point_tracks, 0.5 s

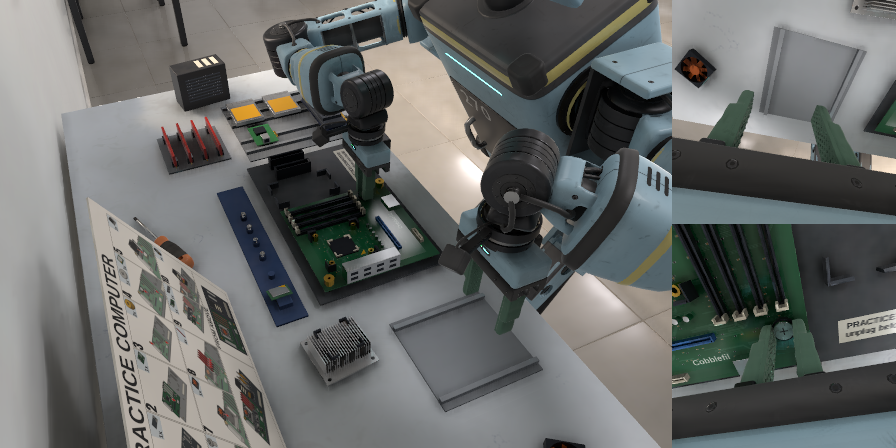R 56 -68 1112, 2 75 67, -39 -61 69, 19. L 193 102 722, 1 75 66, -40 -60 69, 60. Base. Camera 732, -2 -75 -66
0: (364.8, 136.4, 1.032)
1: (367.9, 193.8, 1.099)
2: (359.5, 182.7, 1.126)
10: (503.9, 234.0, 0.642)
11: (468.8, 281.9, 0.750)
12: (505.9, 326.0, 0.694)
base: (0.000, 0.000, 0.000)

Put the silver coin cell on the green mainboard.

0: (364.4, 136.1, 1.033)
1: (369.8, 195.8, 1.094)
2: (358.0, 180.5, 1.131)
